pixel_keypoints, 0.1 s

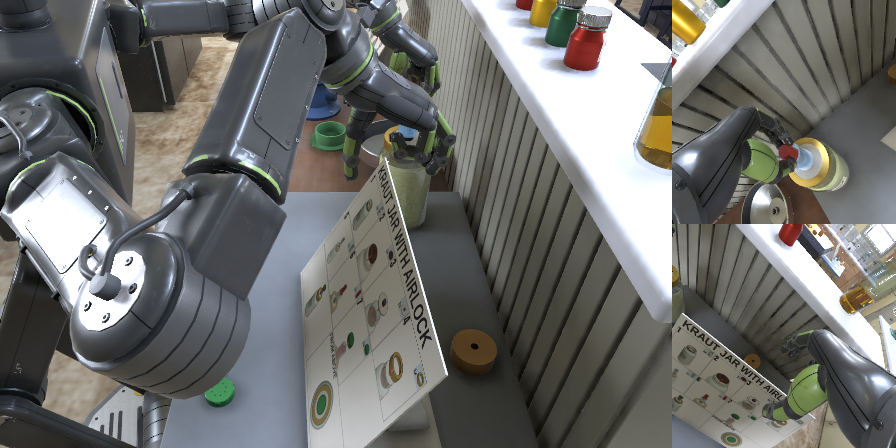R 66 -69 620, -1 77 64, 98 -13 17, 80, tips 15 -1 124, 24 94 126, 6 94 125, -10 40 66, -21 39 59. L 140 -235 990, -1 78 62, -99 -12 12, 15, tips 15 -31 124, 24 -61 125, 6 -63 125, -10 -43 56, -22 -42 51. Base. Camera 1540, 0 -77 -64

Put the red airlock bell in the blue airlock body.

R563267500515419500592405499t500500500i499499500m500501500r500500500l500500500 L580217502568311501578313502t501490497i499506498m500503499r500500500l500500500 B500500500
